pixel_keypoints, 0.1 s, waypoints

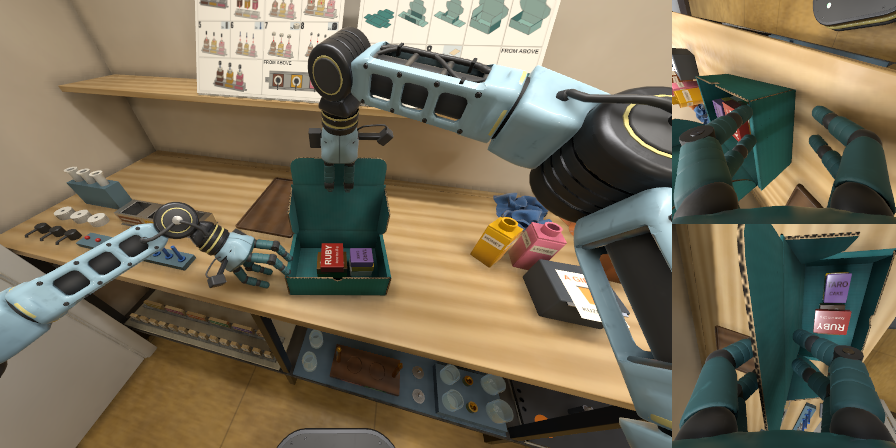R 6 -94 484, 0 53 85, -1 85 -53, 18, tips 18 -17 131, 19 17 131, -19 17 131, -19 -17 131. L -142 110 524, 69 53 50, -73 50 47, 61, tips 19 37 131, 19 -41 131, -19 -40 131, -19 37 131. Base. Head 0 43. Camera 495, 0 -73 -68

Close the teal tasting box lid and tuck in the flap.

R507372519505428517505445528t500501500i500501500m500501500r500499500 L394535512432581505448564520i500518499m500518499r500501499 B500500500 E495501
